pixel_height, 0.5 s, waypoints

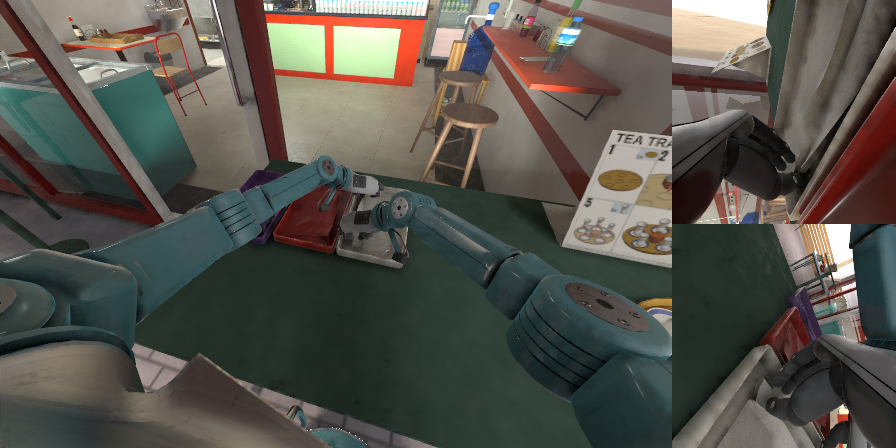R 52 499 437, 6 91 40, -96 -5 26, 15, tips 15 32 124, 21 61 125, 4 62 125. L 101 501 618, 20 76 62, -98 14 16, 15, tips 15 -32 125, 21 -62 125, 4 -62 125. Base. Head 28 46. Camera 533, 0 72 69, 100 0 0

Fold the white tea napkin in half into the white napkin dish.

R355229063500500501512t500494500i500507500m500506500 L366186061499500501512t500506500i500493500m500494500
